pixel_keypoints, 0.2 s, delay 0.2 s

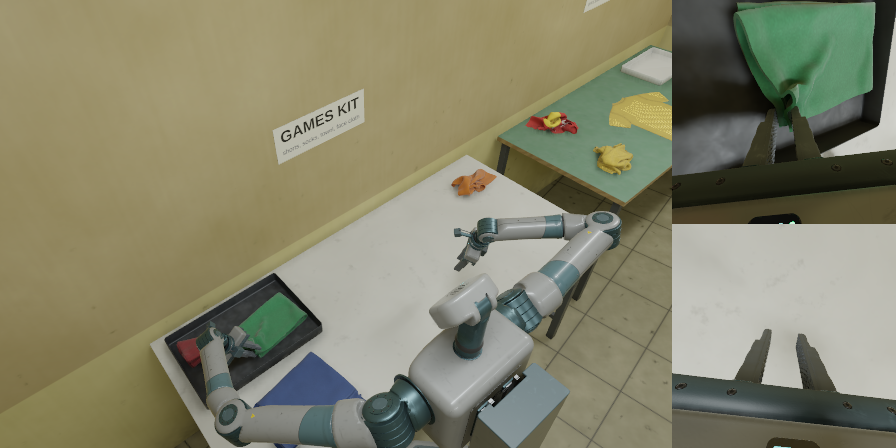R 470 149 1898, -16 49 85, 37 -77 52, 38. L -298 464 1829, 42 33 84, 58 -81 3, 21. Base. Camera 1625, -6 -72 -70

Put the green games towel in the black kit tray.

R634536500 L400679500422680500416691500 B500500500
